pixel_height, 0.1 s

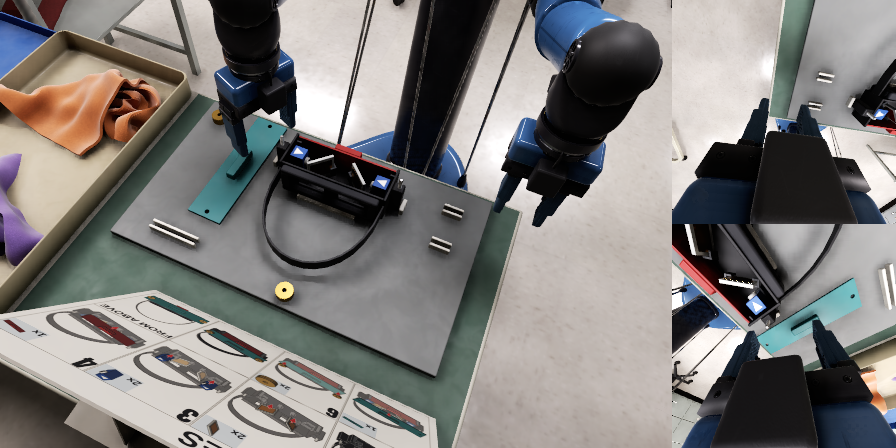R -92 531 474, 0 100 0, -75 0 -66, 78. L 259 511 333, -2 100 -6, -91 1 41, 42. Base. Camera 632, 2 86 51, 100 -3 0

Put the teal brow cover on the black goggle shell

R251133096500482500500 L520206121 B500500500
